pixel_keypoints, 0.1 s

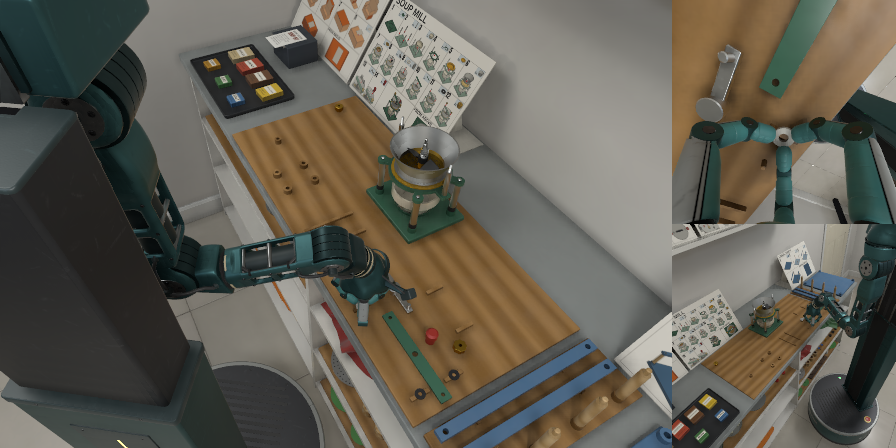R 52 167 975, 0 65 76, -88 35 -31, 20, tips 0 -19 136, 16 9 136, -15 9 137. Base. Camera 864, 0 -65 -76

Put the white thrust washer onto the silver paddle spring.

R527570500530617498519625503t500503499i495497497m505497497 B500500500
